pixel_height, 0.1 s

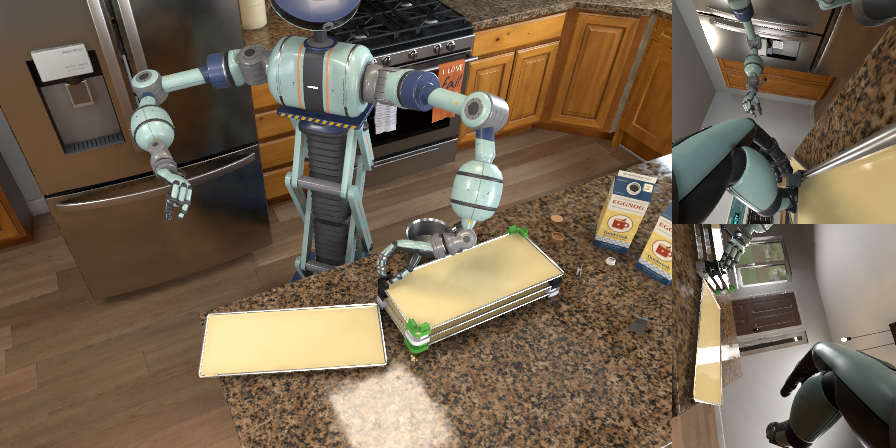R -455 955 1112, -10 54 -84, 78 -48 -40, 20, tips 15 22 124, 15 71 126, 6 44 74, -10 40 66. L 113 1068 987, -59 64 -49, 78 29 -56, 16, tips 15 -33 124, 21 -64 126, 4 -64 126, -13 -54 122. Camera 1168, -2 67 75, 100 2 0

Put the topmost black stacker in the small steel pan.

R174215213500500500499t500500500i500500500m500500500r500500500 L388275100500500500496t500496500i500501500m500500500r500503499
